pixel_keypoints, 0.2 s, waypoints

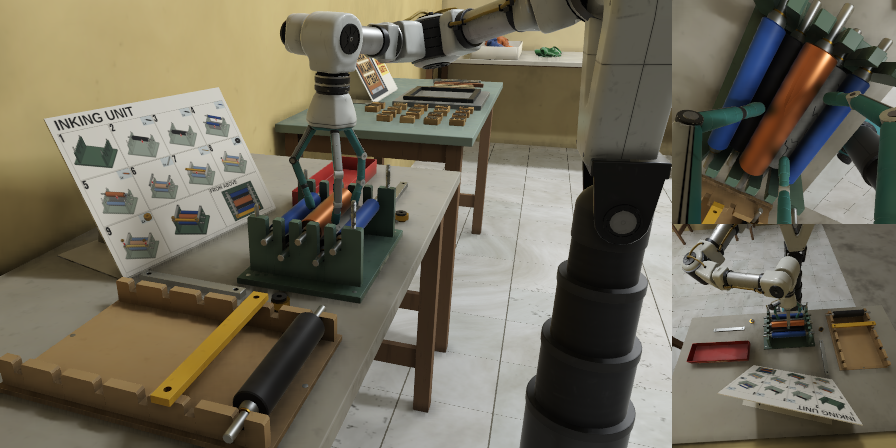R -12 -33 1046, -3 93 38, 94 15 -29, 89, tips 0 -33 200, 51 31 199, -52 30 200. Camera 457, 0 -93 -37

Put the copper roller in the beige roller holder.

R494374500465465500520478501t500502499i499499500m501500500
